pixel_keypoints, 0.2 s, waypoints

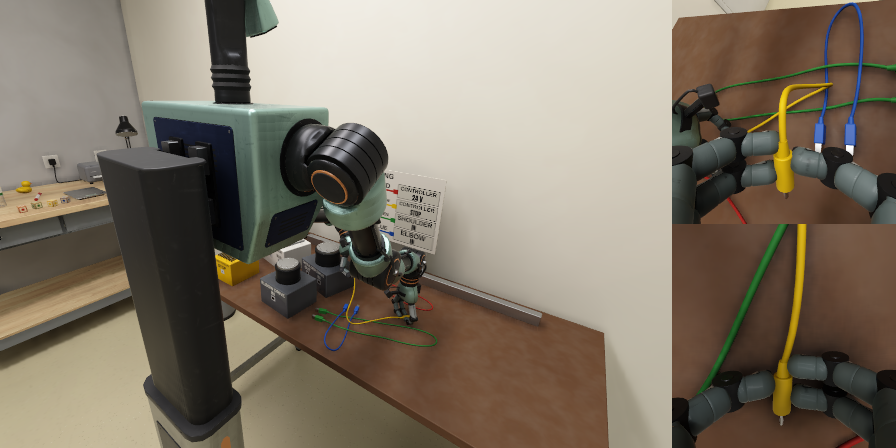R 234 328 1112, -3 93 38, -32 -37 87, 8, tips 0 -14 129, 12 10 130, -12 11 130. L 79 184 1127, 23 91 -35, -86 35 36, 5, tips 0 12 128, 12 -10 130, -12 -11 130. Base. Camera 717, 2 -93 -38

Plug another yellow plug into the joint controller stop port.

R570596500567643504565637496t500517489i500486492m500486492 L513529500519578498524576502t500485491i500513492m500514492 B500500500
